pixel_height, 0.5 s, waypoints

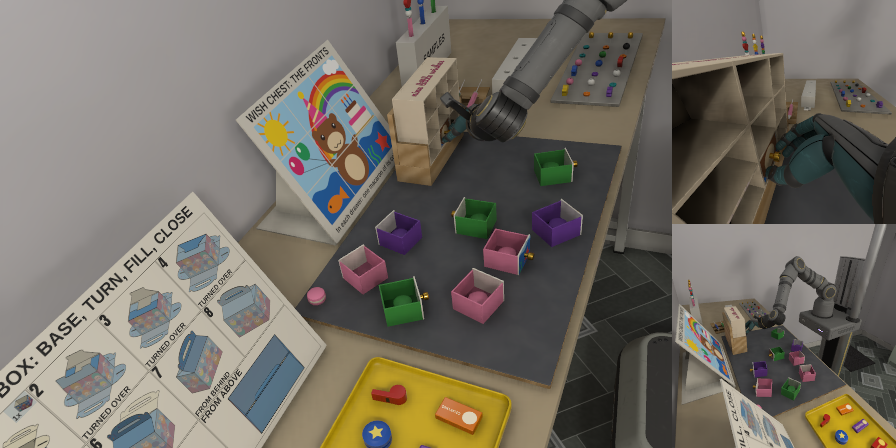R 111 605 1019, -61 67 42, 56 0 83, 24, tips 12 21 105, 18 58 105, 3 58 105. Base. Camera 677, -12 61 79, 98 19 0

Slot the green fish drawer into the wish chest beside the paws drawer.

R467131097500500499515t501493500i500507500m500506500
